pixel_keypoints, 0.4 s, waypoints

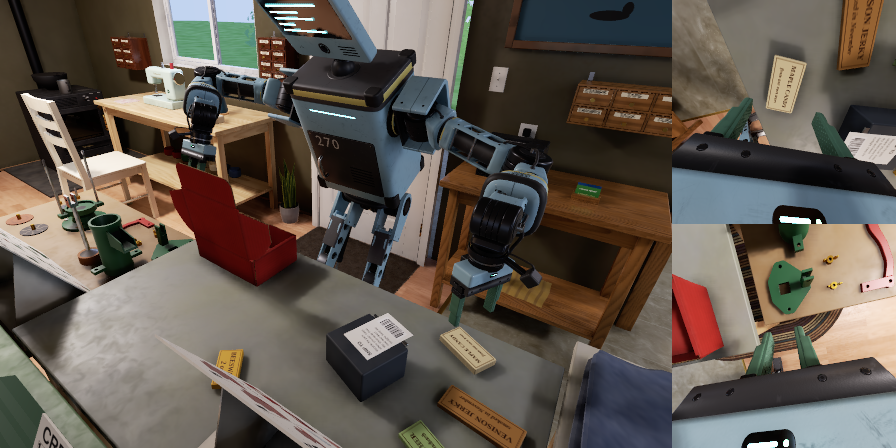R -457 -142 1235, -21 95 21, -81 -29 51, 30. L 273 175 764, -2 87 48, -89 20 -41, 84. Base. Camera 1424, 2 -88 -48

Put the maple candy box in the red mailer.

R364378500364436500354430500 L642617552612697549648671547 B500500500
